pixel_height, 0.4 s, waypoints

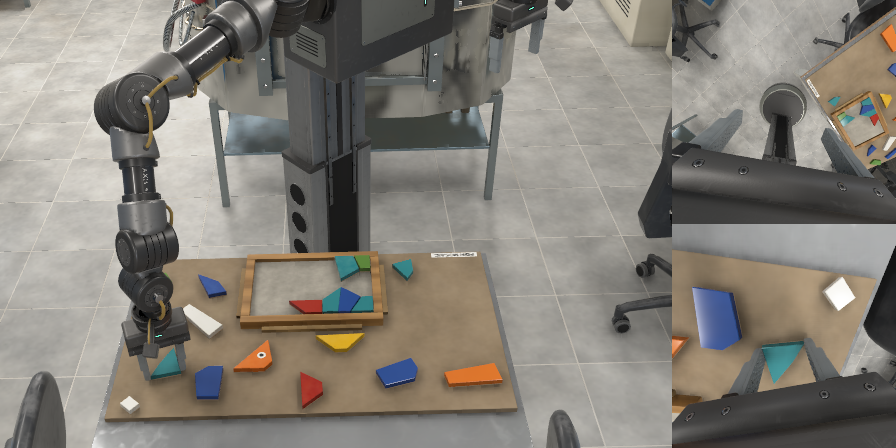R -348 1139 1049, 0 100 0, -93 0 -36, 55. L 336 735 1486, 0 100 0, -75 0 -66, 110. Base. Camera 1172, -1 61 79, 100 2 0

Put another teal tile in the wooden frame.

R163364040500499500489 L514055438 B500500500
